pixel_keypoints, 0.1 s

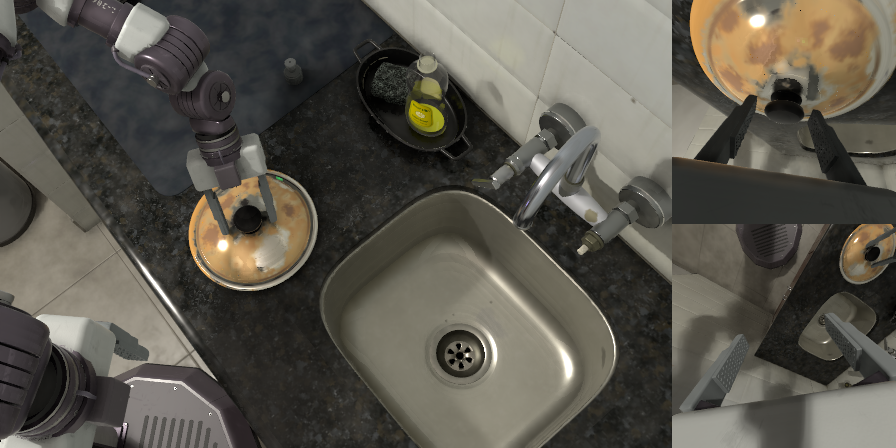R -191 170 629, 10 38 92, 11 -92 37, 104. L -139 -2 1141, 22 80 56, 97 -26 -1, 68. Camera 1935, -11 -38 -92

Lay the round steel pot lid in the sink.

R220754500267880500298682500 L390402500427491500398503500
